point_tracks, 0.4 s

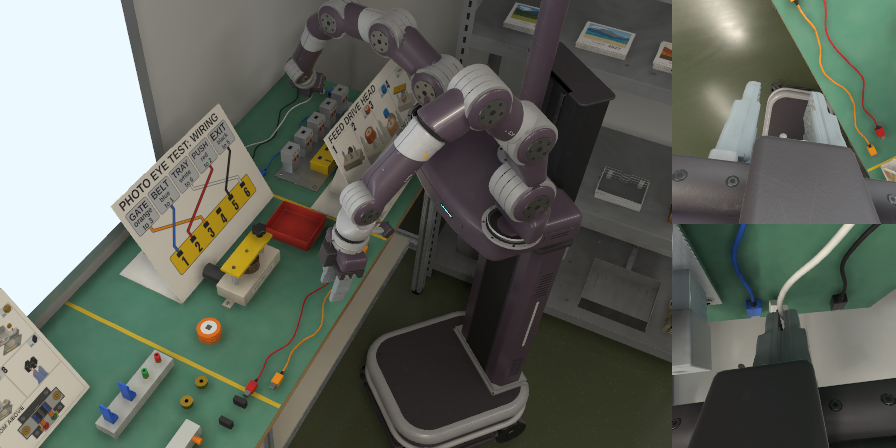R -68 -414 2287, 16 6 99, -97 -20 17, 3. L -6 123 1478, -23 72 66, -35 -69 63, 40. Base. Camera 1456, 1 -68 -73
0: (305.1, 77.8, 2.169)
1: (316.4, 88.2, 2.285)
2: (309.2, 87.0, 2.289)
10: (346.8, 242.7, 1.399)
11: (326.9, 274.2, 1.497)
12: (337.3, 296.7, 1.459)
base: (0.000, 0.000, 0.000)

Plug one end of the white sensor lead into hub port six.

0: (300.1, 78.7, 2.215)
1: (312.1, 88.1, 2.331)
2: (305.9, 86.9, 2.334)
10: (346.7, 242.7, 1.399)
11: (326.8, 274.2, 1.497)
12: (337.2, 296.7, 1.459)
